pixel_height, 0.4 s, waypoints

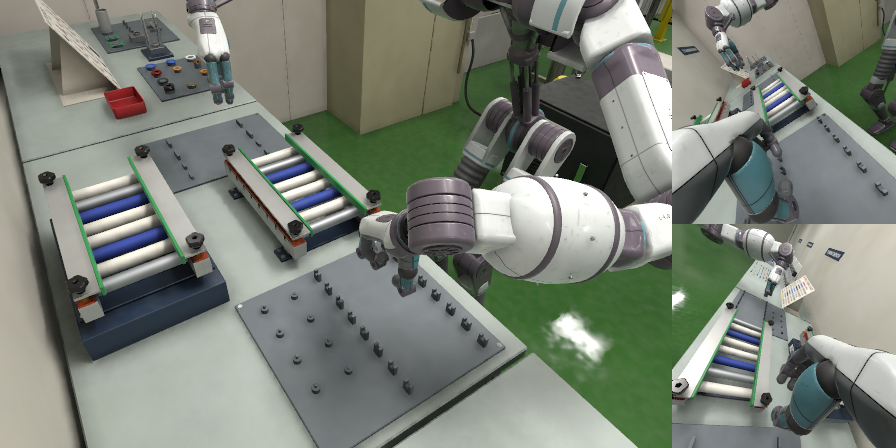R -265 488 1039, -1 100 0, 20 0 -98, 36, tips 21 30 153, 34 86 155, 9 86 154. L 86 596 554, 0 100 0, 54 0 -84, 24, tips 24 -27 133, 25 -89 135, 9 -54 92. Base. Camera 723, 0 66 76, 100 0 0

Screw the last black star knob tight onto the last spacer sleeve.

R222090235500499499499t500500500i500500500m500500500 L384274126500500500501t500500500i500499500m500500500 B500500500
